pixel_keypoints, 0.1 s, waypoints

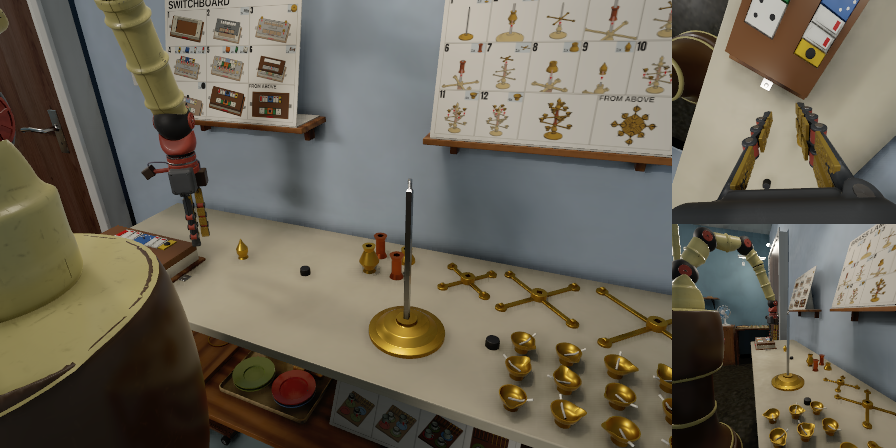R -340 24 1090, 4 89 45, -9 -45 89, 38. Base. Camera 593, -5 -89 -45

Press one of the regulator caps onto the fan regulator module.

R376446491385523488385506494 B500501500
